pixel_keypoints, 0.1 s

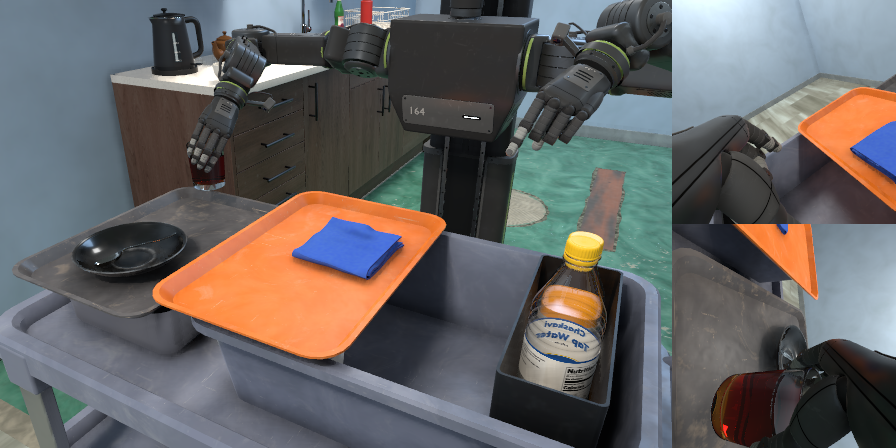R -247 -125 1025, -50 80 33, 11 44 -89, 59, tips 13 4 105, 18 76 105, 4 76 105, -10 74 102, -24 74 92. L 244 -100 681, -37 80 48, 61 -18 77, 60, tips 13 10 103, 13 -87 104, 5 -37 62, -8 -34 56, -18 -32 50. Camera 1291, 0 -90 -43

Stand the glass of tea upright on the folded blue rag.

R402299479376374474373390486t500526497i499485499m500492499r500497500l501500500 L743251500697380500677386500t500499501i500498500m500500499r499499499l500500500
